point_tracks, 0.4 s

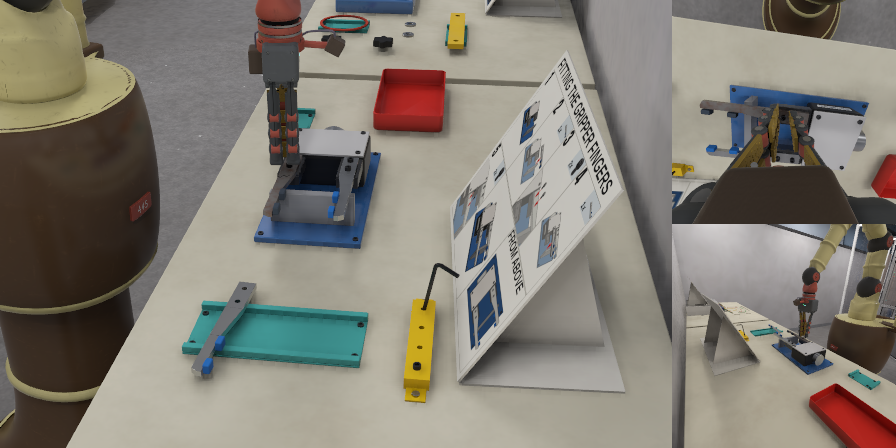R -79 -116 1381, 1 87 50, -3 -50 87, 16. Base. Camera 691, -1 -86 -50
0: (280.9, 74.0, 1.321)
1: (283.5, 152.9, 1.366)
2: (284.0, 142.9, 1.397)
base: (0.000, 0.000, 0.000)

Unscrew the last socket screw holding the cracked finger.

0: (280.6, 75.5, 1.321)
1: (283.3, 154.4, 1.366)
2: (283.7, 144.3, 1.397)
